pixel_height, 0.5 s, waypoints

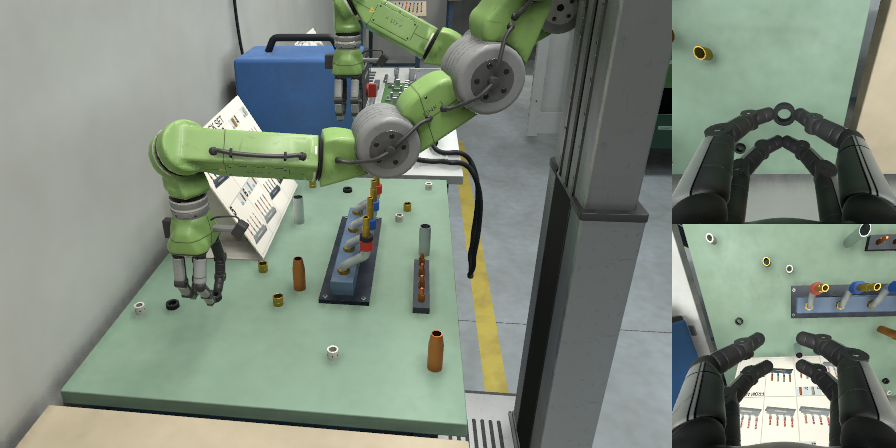R 21 382 1330, 0 100 0, -13 0 -99, 34, tips 18 -28 146, 18 22 145, -18 22 145, -18 -22 145. L -238 537 819, 0 100 0, -17 0 -99, 20, tips 18 18 146, 18 -18 146, -18 -7 146, -18 4 146. Base. Camera 652, -1 45 89, 100 3 0

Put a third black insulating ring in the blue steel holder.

R333139192500500500506t500500501i500506501m500506501r500494501 L221235204500500500485t500488496i500517494m500515492r500485492 B500500500
